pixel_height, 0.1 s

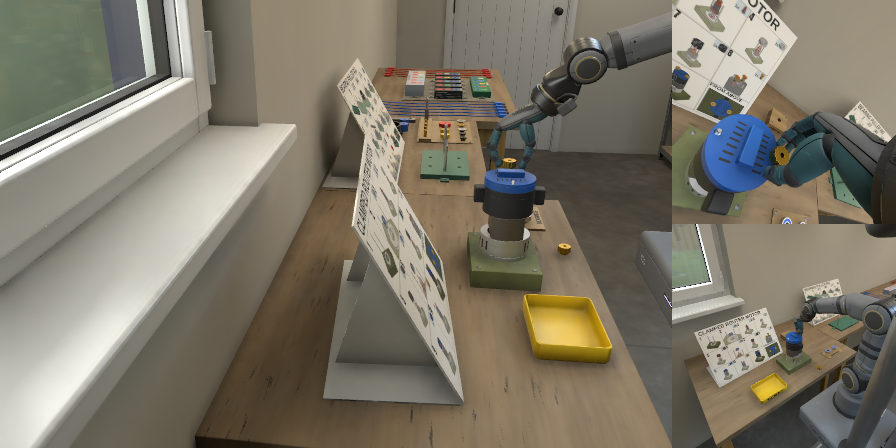R 320 371 1117, 1 100 -1, -89 1 46, 30, tips 13 18 105, 18 60 105, 3 61 106. Base. Camera 575, 0 40 91, 100 1 0

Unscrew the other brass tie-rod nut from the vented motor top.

R508161204501559501499t500500500i500500500m500501500 B500500500
